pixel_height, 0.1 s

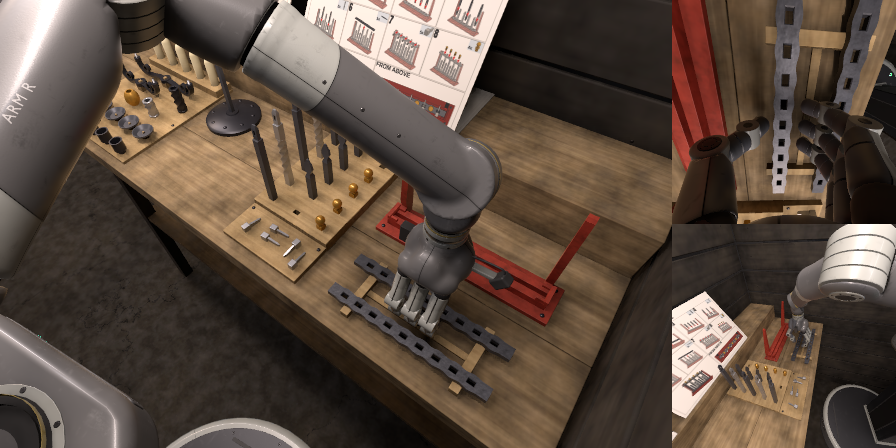R 115 634 330, -3 100 -4, -62 -5 -78, 39, tips 0 -32 176, 30 30 178, 0 30 178, -30 30 178. Base. Camera 668, -5 79 62, 100 6 0

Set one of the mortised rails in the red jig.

R427299032500500500492t500505500i500496500m500496500r500496500 B500500500
